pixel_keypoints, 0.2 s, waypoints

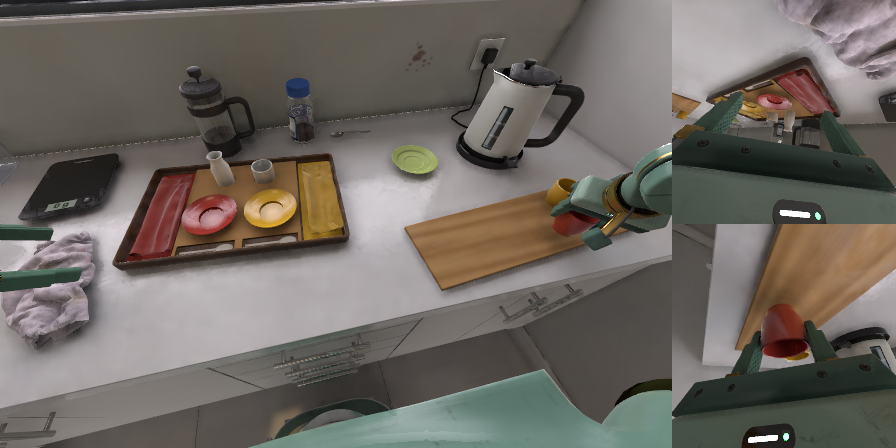R 482 -13 491, 27 21 94, -84 -43 34, 56. L -431 45 374, 39 7 92, -79 -48 38, 109. Base. Head -12 52. Camera 453, 0 -62 -79

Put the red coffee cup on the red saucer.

R789461497758498501719478494 L101548501205510501236576502 B500500500 E496500
